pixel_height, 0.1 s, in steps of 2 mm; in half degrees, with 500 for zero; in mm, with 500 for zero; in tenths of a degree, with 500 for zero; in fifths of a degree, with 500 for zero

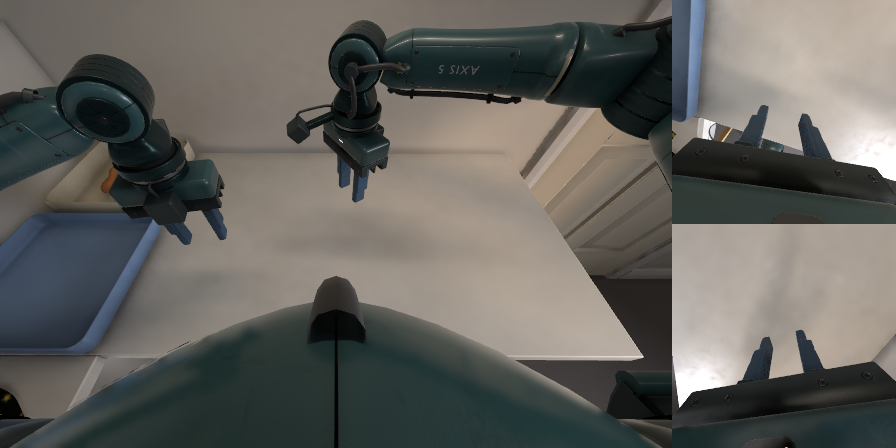R 28 321 340, 0 100 0, -53 0 85, 34. L -210 322 237, 0 100 0, 99 0 17, 44. Base. Head 0 52. Camera 1249, 0 78 62, 100 0 0

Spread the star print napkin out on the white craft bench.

R350187464 B495499500 E501499
